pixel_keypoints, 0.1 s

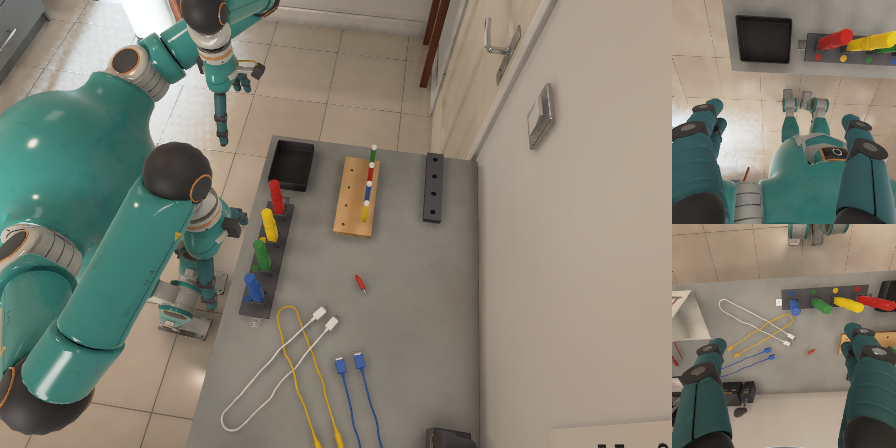R -178 54 676, -2 47 89, 15 -87 46, 126, tips 0 -75 146, 12 74 147, -12 74 147. L -217 -237 892, -2 47 89, -15 87 -46, 126, tips 0 75 145, 12 -74 147, -12 -74 147. Base. Camera 948, 2 -47 -89

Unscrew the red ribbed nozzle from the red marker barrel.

R368496500375614500400490500 L384264500 B500501500
